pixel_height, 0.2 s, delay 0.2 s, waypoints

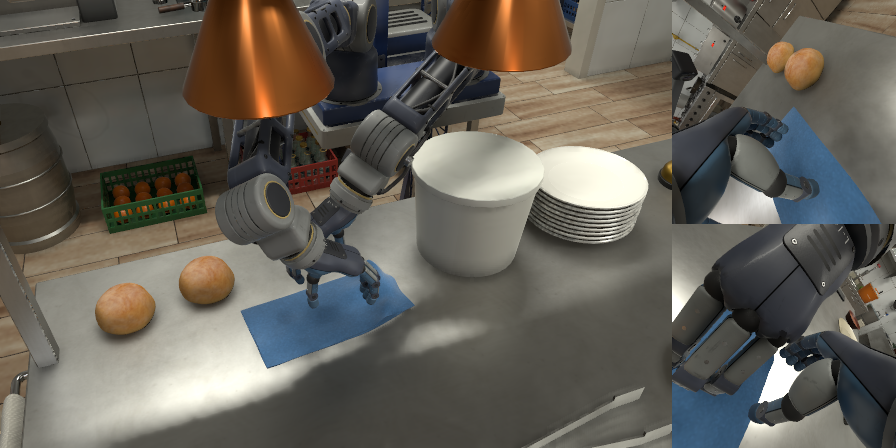R -10 607 612, 0 100 0, 96 0 29, 64, tips 12 1 104, 18 78 105, 3 77 105, -10 78 102. L -45 606 685, 0 100 0, 90 0 43, 64, tips 12 -1 104, 18 -78 105, 3 -78 105, -11 -78 102. Camera 677, -2 61 79, 100 3 0

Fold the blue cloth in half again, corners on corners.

R338310032500500500499t500500500i500500500m500500500r500500500 L317278033500500500499t500500500i500500500m500500500r500500500
